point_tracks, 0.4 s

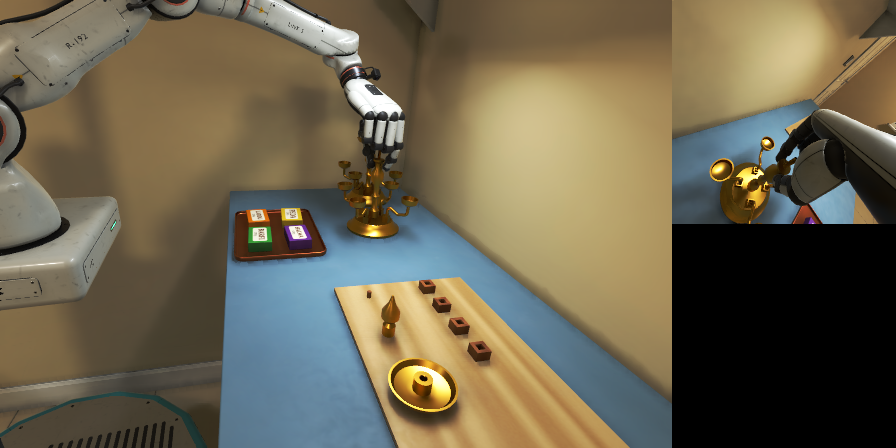R 106 -151 917, -2 94 34, 64 28 -72, 8, tips 17 44 176, 28 84 178, 9 63 94, -14 60 84, -31 58 76. Base. Camera 392, 5 -92 -39
0: (381.7, 109.8, 0.876)
1: (374.3, 160.2, 0.927)
2: (382.6, 162.0, 0.907)
3: (0.017, 0.044, 0.176)
4: (0.028, 0.084, 0.178)
5: (0.009, 0.063, 0.094)
6: (-0.014, 0.060, 0.084)
7: (-0.031, 0.058, 0.076)
base: (0.000, 0.000, 0.000)

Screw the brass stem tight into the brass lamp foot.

0: (381.7, 110.1, 0.876)
1: (375.4, 160.7, 0.925)
2: (381.3, 162.0, 0.911)
3: (0.013, 0.059, 0.175)
4: (0.034, 0.069, 0.175)
5: (0.009, 0.063, 0.097)
6: (-0.014, 0.059, 0.086)
7: (-0.031, 0.058, 0.078)
